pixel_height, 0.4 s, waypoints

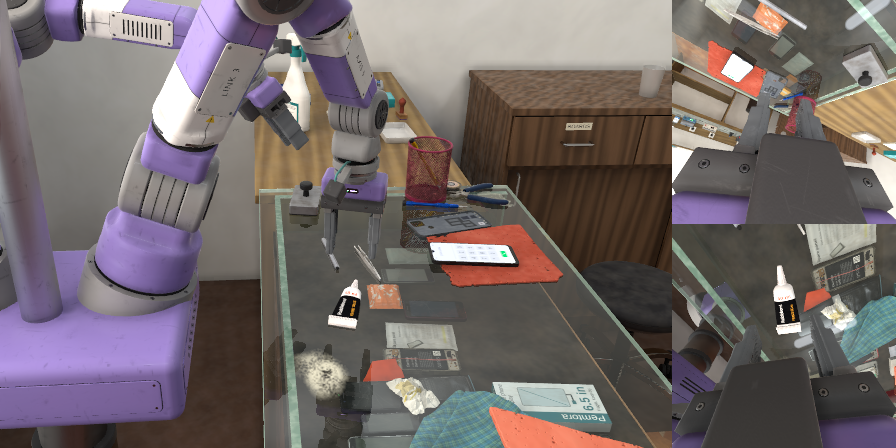R 41 517 936, 0 100 0, 98 0 -18, 56. L -62 407 1124, 55 82 15, -48 16 86, 32. Camera 627, 1 45 89, 100 -3 0

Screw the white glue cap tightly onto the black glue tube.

R351243113 L293137220
